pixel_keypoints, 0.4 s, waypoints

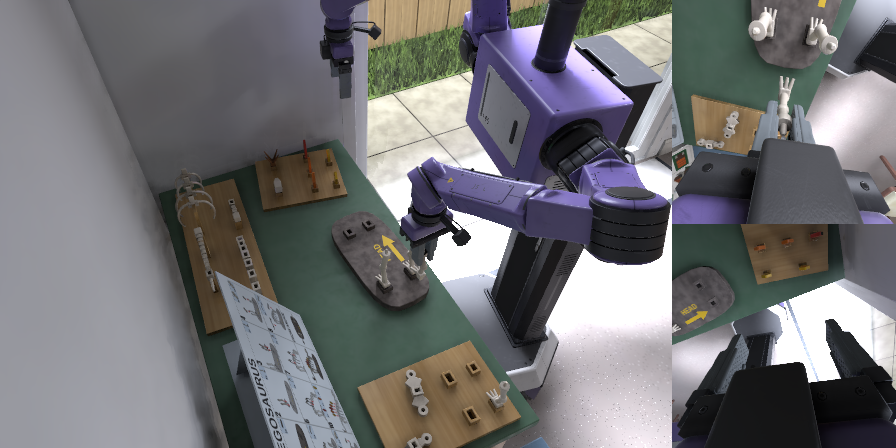R 12 -365 1294, 4 67 74, -22 -71 66, 94. L 185 67 1070, 5 68 73, 88 -37 29, 17. Base. Camera 1822, -4 -67 -74

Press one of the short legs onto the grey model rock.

R502222500509306500499271500 L541423600543477590537482595
